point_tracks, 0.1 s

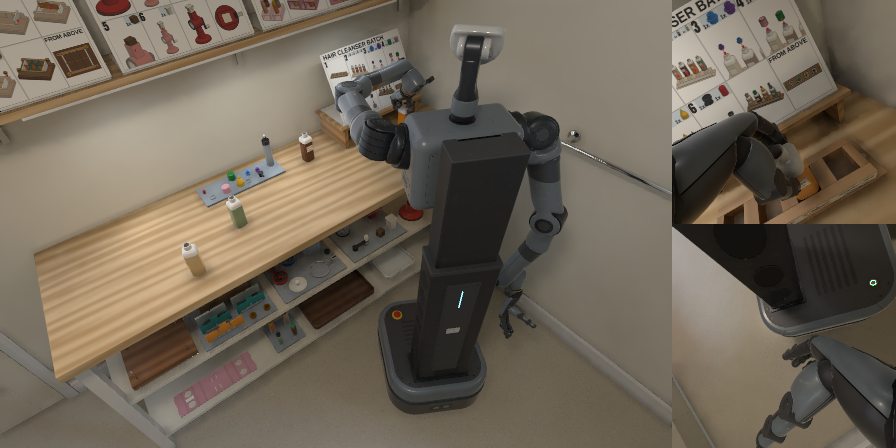R 711 409 1544, 50 84 -23, -48 49 73, 96, tips 17 -13 122, 29 106 123, 6 107 125, -18 107 121. L 298 -494 1741, 23 61 76, 56 55 -62, 40, tips 17 -17 124, 26 -73 125, 6 -73 124, -14 -43 56. Base. Camera 1896, -8 -71 -70
0: (500.4, 301.3, 1.572)
1: (531.3, 324.2, 1.502)
2: (506.8, 333.0, 1.586)
3: (0.017, -0.013, 0.122)
4: (0.029, 0.106, 0.123)
5: (0.006, 0.107, 0.125)
6: (-0.018, 0.107, 0.121)
10: (400.4, 85.8, 1.650)
11: (407.9, 112.3, 1.723)
12: (398.8, 107.1, 1.759)
13: (0.017, -0.017, 0.124)
14: (0.026, -0.073, 0.125)
15: (0.006, -0.073, 0.124)
16: (-0.014, -0.043, 0.056)
base: (0.000, 0.000, 0.000)

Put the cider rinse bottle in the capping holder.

0: (500.4, 301.4, 1.572)
1: (531.3, 324.2, 1.501)
2: (506.8, 333.0, 1.586)
10: (400.4, 86.7, 1.653)
11: (406.7, 112.5, 1.730)
12: (399.9, 108.6, 1.758)
13: (0.019, -0.044, 0.117)
14: (0.026, -0.062, 0.123)
15: (0.006, -0.058, 0.118)
